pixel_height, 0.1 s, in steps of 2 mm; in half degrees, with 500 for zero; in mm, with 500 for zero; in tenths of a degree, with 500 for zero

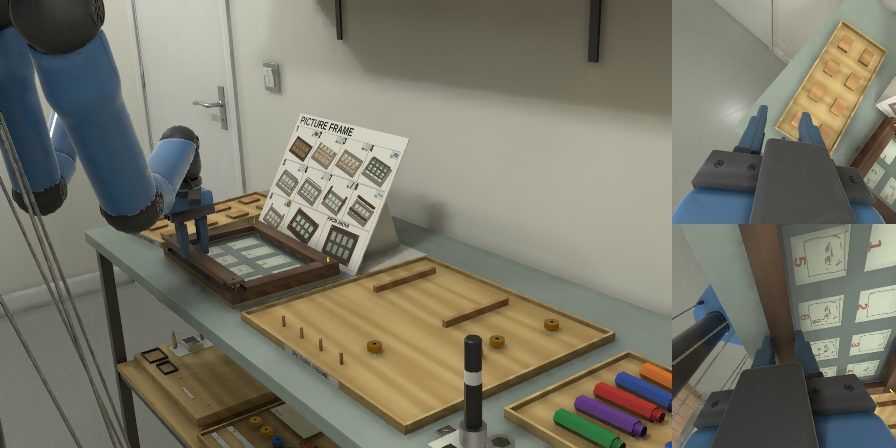R -324 558 1563, 3 100 -3, 84 -1 53, 30. L -540 436 1905, 25 82 51, 90 0 -44, 46. Base. Camera 1470, -2 31 95, 100 5 0

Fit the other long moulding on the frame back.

R193249455500499500470 L123158517 B500500500
